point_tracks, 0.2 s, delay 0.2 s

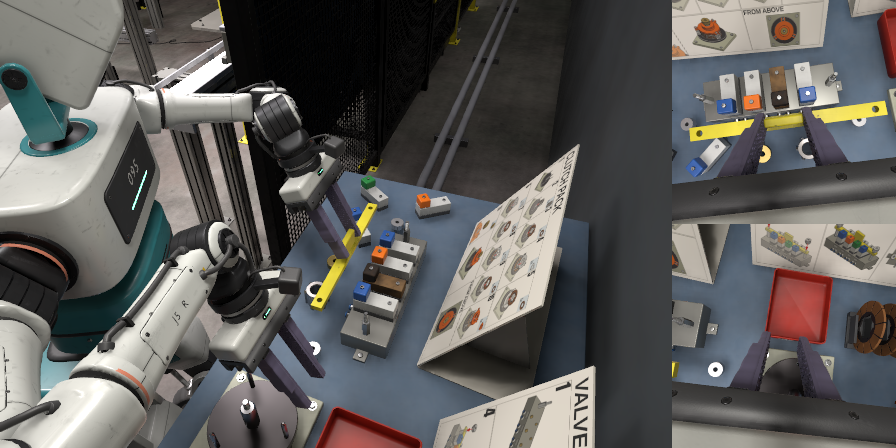R -40 229 653, 43 77 48, -39 63 -67, 38. L 20 32 848, 44 77 47, -39 63 -67, 49. Base. Camera 1606, -4 -74 -67
0: (264.4, 328.3, 0.595)
1: (315.2, 366.6, 0.672)
2: (297.8, 401.8, 0.633)
10: (316.5, 188.2, 0.791)
11: (338.8, 252.9, 0.825)
12: (352.8, 228.2, 0.871)
base: (0.000, 0.000, 0.000)

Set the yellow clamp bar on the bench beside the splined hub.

0: (264.3, 328.4, 0.595)
1: (315.2, 366.7, 0.672)
2: (297.8, 401.9, 0.633)
10: (259.0, 197.0, 0.804)
11: (284.1, 258.6, 0.841)
12: (298.5, 237.5, 0.881)
